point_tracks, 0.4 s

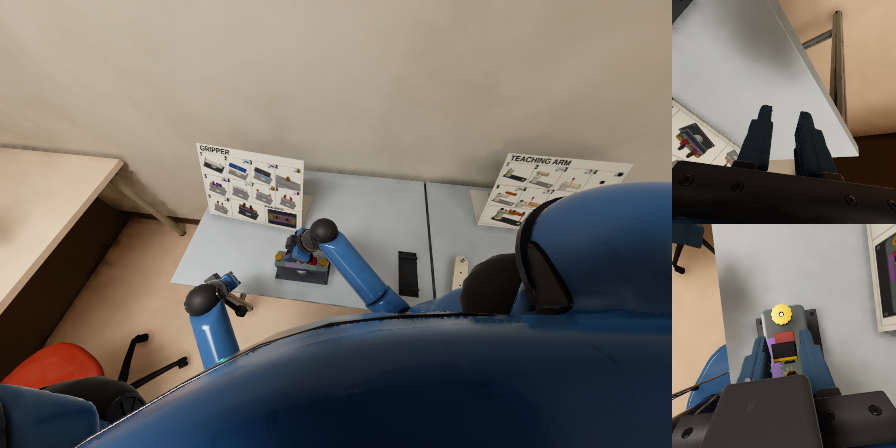R -158 99 756, -57 34 75, 12 -86 49, 32. L -355 196 745, -20 8 98, -76 61 -21, 26. Base. Head -16 60. Camera 841, 0 -50 -87
0: (304.6, 242.4, 0.666)
1: (286.3, 259.6, 0.743)
2: (289.8, 245.4, 0.768)
10: (217.1, 289.7, 0.628)
11: (222.4, 286.5, 0.740)
12: (234.2, 277.4, 0.750)
base: (0.000, 0.000, 0.000)
head: (-0.273, 1.051)

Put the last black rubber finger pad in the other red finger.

0: (306.8, 241.4, 0.656)
1: (287.9, 259.6, 0.732)
2: (291.7, 243.9, 0.760)
